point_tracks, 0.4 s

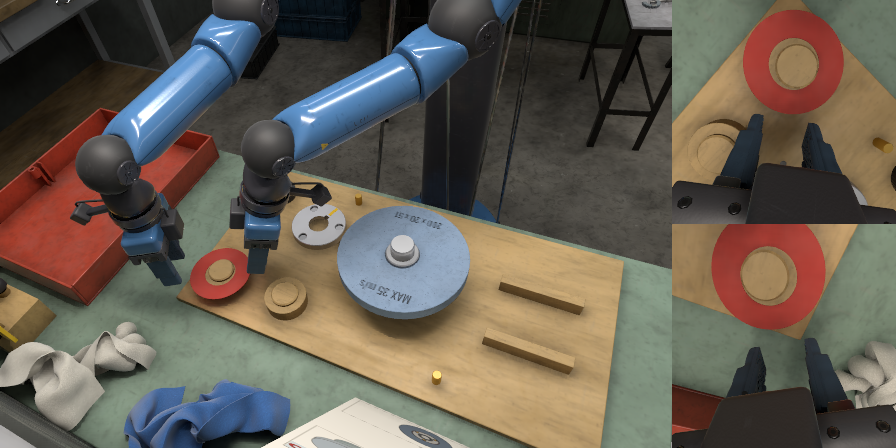R -266 68 771, 10 64 76, 11 75 -65, 40. L -131 50 776, -21 66 72, -11 -75 65, 40. Base. Camera 1526, -10 -64 -76
0: (141.3, 216.9, 0.680)
1: (173.5, 250.5, 0.791)
2: (169.4, 280.3, 0.752)
10: (262.1, 203.2, 0.690)
11: (255.0, 239.6, 0.796)
12: (255.2, 268.6, 0.757)
base: (0.000, 0.000, 0.000)

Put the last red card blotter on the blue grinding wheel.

0: (146.5, 223.3, 0.693)
1: (177.5, 255.4, 0.804)
2: (173.6, 285.0, 0.765)
10: (263.9, 209.5, 0.702)
11: (256.7, 244.6, 0.808)
12: (256.9, 273.3, 0.769)
